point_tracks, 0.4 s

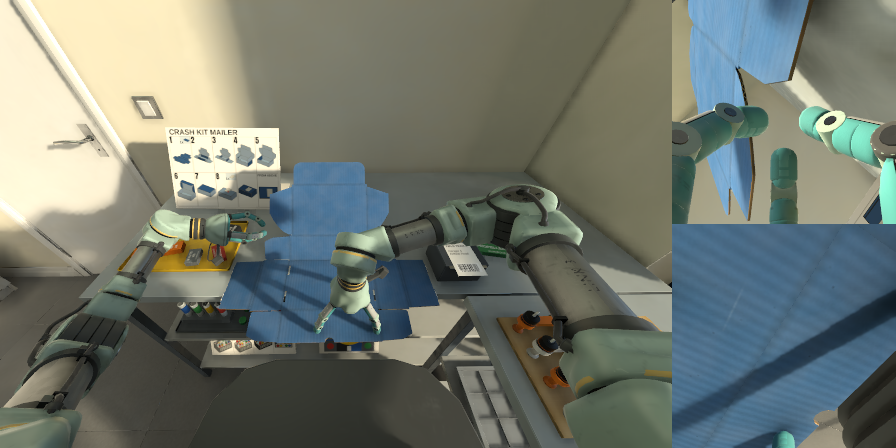R 27 224 571, -3 72 69, 0 69 -72, 142, tips 0 -82 147, 71 41 146, -71 41 147. L -234 21 701, 87 5 49, -39 66 64, 23, tips 0 20 146, 17 -10 147, -17 -10 146. Base. Head 0 42. Camera 1410, 0 -74 -67
0: (349.4, 286.5, 0.488)
1: (344.7, 283.0, 0.629)
2: (347.0, 346.2, 0.513)
3: (0.000, -0.082, 0.147)
4: (0.071, 0.041, 0.146)
5: (-0.071, 0.041, 0.147)
10: (215.9, 228.3, 0.642)
11: (258.3, 234.2, 0.715)
12: (260.8, 225.2, 0.687)
13: (0.000, 0.020, 0.146)
14: (0.017, -0.010, 0.147)
15: (-0.017, -0.010, 0.146)
base: (0.000, 0.000, 0.000)
head: (-0.001, 0.733)

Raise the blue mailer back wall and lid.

0: (349.6, 287.0, 0.502)
1: (344.8, 289.0, 0.638)
2: (347.8, 346.3, 0.519)
3: (0.000, -0.071, 0.150)
4: (0.068, 0.041, 0.147)
10: (215.7, 228.9, 0.644)
11: (257.8, 235.0, 0.717)
12: (260.4, 225.0, 0.692)
15: (-0.017, -0.010, 0.147)
